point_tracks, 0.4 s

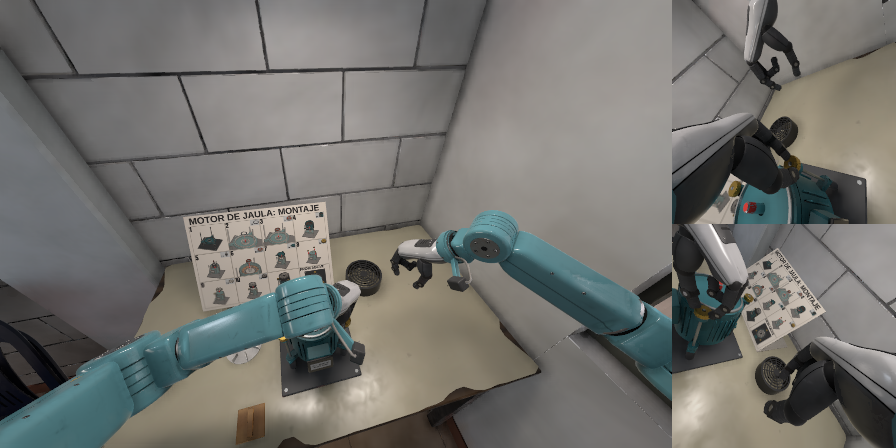R 172 130 545, -1 78 63, -69 -46 56, 23, tips 15 20 124, 15 74 126, 6 43 74. L 19 208 493, 0 77 63, -48 56 -68, 5, tips 15 -33 123, 16 -61 125, 7 -45 69. Base. Camera 1432, 0 -78 -63
0: (417.4, 240.5, 0.470)
1: (413.5, 281.7, 0.533)
2: (398.2, 271.2, 0.557)
3: (0.015, 0.020, 0.124)
4: (0.015, 0.074, 0.126)
5: (0.006, 0.043, 0.074)
10: (345.4, 284.9, 0.418)
11: (341.1, 322.5, 0.485)
12: (346.2, 312.9, 0.502)
13: (0.015, -0.033, 0.123)
14: (0.016, -0.061, 0.125)
15: (0.007, -0.045, 0.069)
base: (0.000, 0.000, 0.000)

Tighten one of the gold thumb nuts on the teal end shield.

0: (417.5, 240.5, 0.470)
1: (413.5, 281.7, 0.534)
2: (398.3, 271.2, 0.558)
4: (0.015, 0.073, 0.126)
10: (345.8, 285.4, 0.419)
11: (341.9, 321.8, 0.488)
12: (346.0, 314.2, 0.501)
13: (0.011, -0.047, 0.121)
14: (0.021, -0.049, 0.121)
